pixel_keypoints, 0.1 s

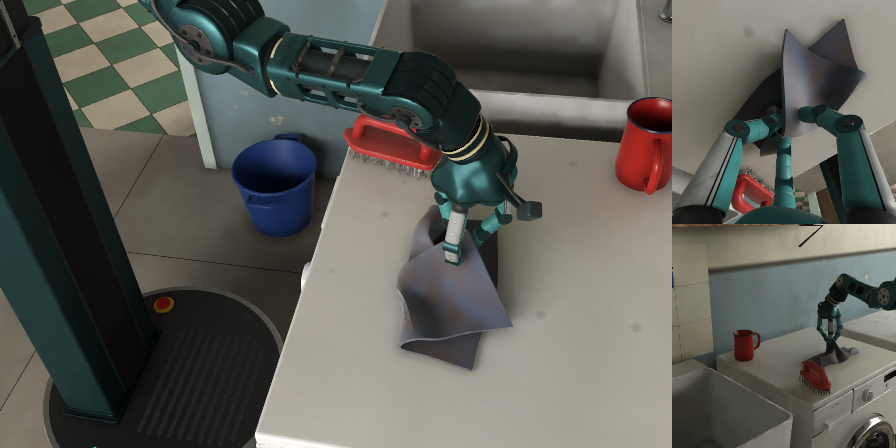R 163 20 991, 2 71 70, -100 6 -3, 14, tips 0 -9 152, 24 14 153, -8 5 150. Camera 807, -7 -71 -70

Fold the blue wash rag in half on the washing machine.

R637415500634522500619523500t500508496i500500500m510495494
